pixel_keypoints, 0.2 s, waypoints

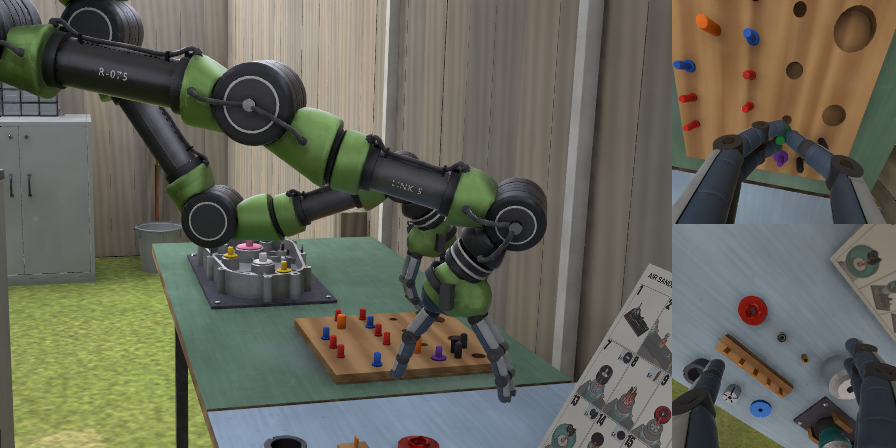R 150 199 1209, -3 98 20, 90 11 -42, 126, tips 0 -75 146, 12 74 147, -12 74 147. L 159 140 1678, -11 98 18, 95 4 32, 0, tips 0 10 145, 12 -6 147, -12 -9 146. Base. Camera 567, 3 -98 -20

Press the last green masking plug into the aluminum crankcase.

R619594500 L578491514575587514564587513t500496498i500503498m500504499 B500500500
